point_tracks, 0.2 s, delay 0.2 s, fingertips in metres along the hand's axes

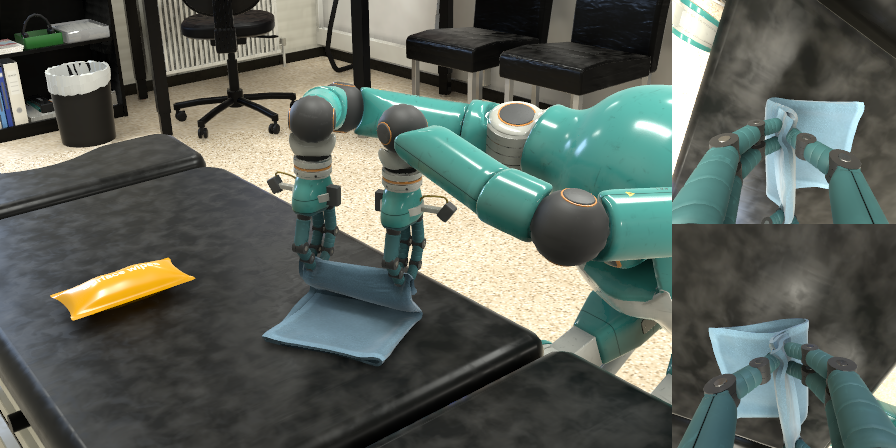R -35 57 1370, 0 92 39, 46 -35 82, 2, tips 0 -12 145, 12 8 146, -12 8 146. L 102 77 1309, 3 91 41, -47 37 -80, 2, tips 0 10 145, 12 -10 146, -12 -9 146. Camera 693, -4 -91 -40
0: (312.2, 188.7, 1.323)
1: (309.8, 260.6, 1.361)
2: (316.5, 255.3, 1.379)
3 thumb: (0.000, -0.012, 0.145)
4 index: (0.012, 0.008, 0.146)
5 middle: (-0.012, 0.008, 0.146)
10: (401.0, 201.3, 1.259)
11: (397.6, 275.7, 1.300)
12: (403.4, 269.7, 1.317)
13 thumb: (0.000, 0.010, 0.145)
14 index: (0.012, -0.010, 0.146)
15 middle: (-0.012, -0.009, 0.146)

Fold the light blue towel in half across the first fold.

0: (308.1, 194.7, 1.317)
1: (307.4, 266.3, 1.357)
2: (313.4, 261.3, 1.373)
3 thumb: (0.000, 0.012, 0.132)
4 index: (0.012, -0.011, 0.137)
5 middle: (-0.012, -0.011, 0.137)
10: (398.3, 207.2, 1.255)
11: (395.3, 281.3, 1.296)
12: (400.6, 275.8, 1.312)
13 thumb: (0.000, -0.016, 0.130)
14 index: (0.012, 0.009, 0.137)
15 middle: (-0.012, 0.010, 0.137)
